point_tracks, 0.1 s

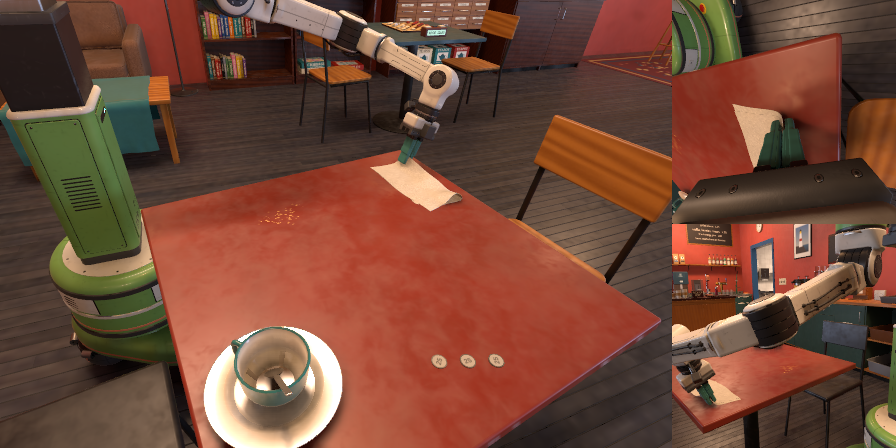R 198 -186 1086, -35 85 40, 80 4 60, 6. Camera 1249, 3 -81 -59
0: (422.5, 117.8, 1.038)
1: (400.9, 157.3, 1.078)
2: (407.2, 158.7, 1.094)

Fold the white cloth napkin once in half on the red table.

0: (427.5, 120.0, 1.049)
1: (403.2, 157.6, 1.082)
2: (407.8, 159.4, 1.095)
